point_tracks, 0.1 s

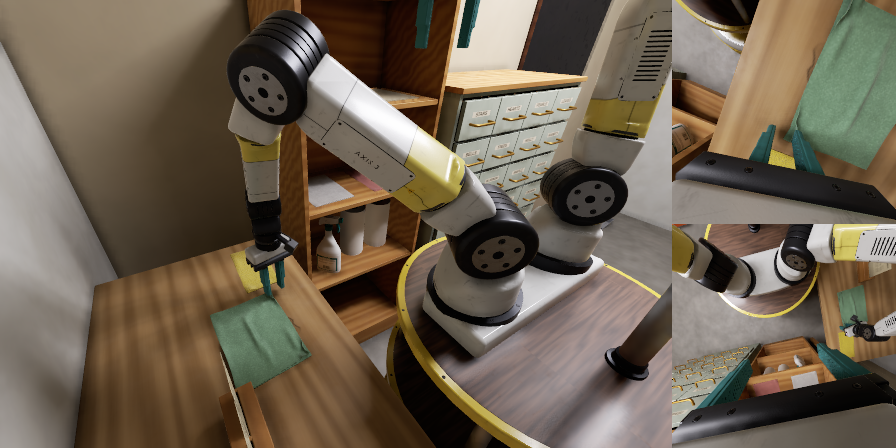R 219 -371 608, -1 85 53, -86 26 -44, 110. L -170 171 823, -1 85 53, -75 34 -57, 30. Camera 1363, 1 -85 -53
0: (455.9, -36.8, 0.545)
1: (464.1, 40.5, 0.637)
2: (419.0, 40.3, 0.580)
10: (268.6, 250.4, 0.759)
11: (265.0, 289.5, 0.808)
12: (280.8, 281.1, 0.837)

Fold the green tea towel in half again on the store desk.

0: (456.4, -37.0, 0.544)
1: (464.4, 40.5, 0.636)
2: (419.3, 40.1, 0.579)
10: (268.1, 242.1, 0.729)
11: (265.1, 283.9, 0.777)
12: (280.3, 274.3, 0.809)
